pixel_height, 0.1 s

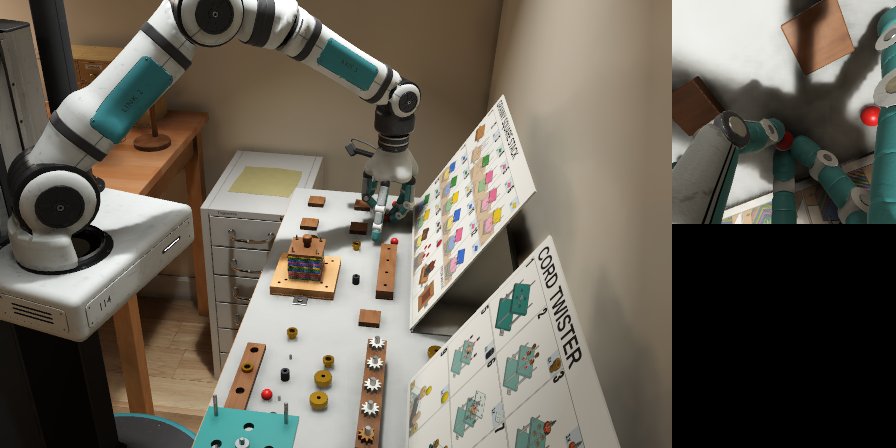R 124 640 1178, 0 100 0, 100 0 1, 10, tips 0 -13 146, 96 -31 142, 8 10 147, -8 11 146, -89 -29 145. Base. Camera 658, 1 49 87, 100 -3 0

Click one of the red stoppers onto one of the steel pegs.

R387212021500500500490t500505497i498501501m496495497r504495497l500500500 B500500500
